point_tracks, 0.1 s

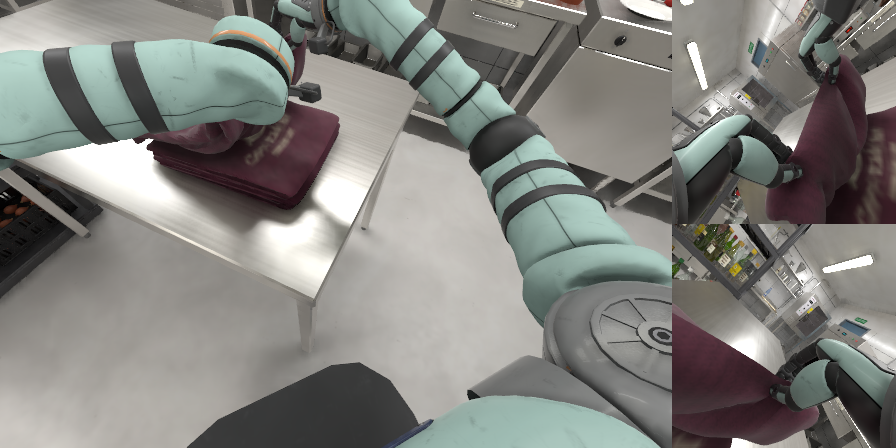R -102 -336 520, -41 24 88, -66 -74 -11, 2, tips 14 35 103, 17 49 105, 4 49 104. L -160 -204 433, -29 17 94, 40 91 -4, 2, tips 14 -28 105, 18 -42 105, 4 -42 105. Base. Head -24 46. Camera 463, 8 -54 -84
0: (300.7, -18.3, 0.415)
1: (285.3, 50.3, 0.521)
2: (277.5, 41.0, 0.519)
3: (0.014, 0.035, 0.103)
4: (0.017, 0.049, 0.105)
5: (0.004, 0.049, 0.104)
10: (226.8, 31.2, 0.319)
11: (236.1, 100.1, 0.432)
12: (230.7, 87.8, 0.433)
13: (0.014, -0.028, 0.105)
14: (0.018, -0.042, 0.105)
15: (0.004, -0.042, 0.105)
base: (0.000, 0.000, 0.000)
head: (-0.420, 0.803)

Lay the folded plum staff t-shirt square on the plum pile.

0: (311.7, -2.9, 0.425)
1: (292.6, 59.6, 0.531)
2: (285.7, 51.0, 0.528)
3: (0.015, 0.047, 0.097)
4: (0.017, 0.038, 0.100)
5: (0.004, 0.045, 0.102)
10: (242.4, 49.1, 0.328)
11: (245.5, 109.3, 0.441)
12: (240.3, 97.9, 0.441)
13: (0.014, -0.050, 0.096)
14: (0.016, -0.027, 0.099)
15: (0.004, -0.036, 0.102)
head: (-0.418, 0.803)
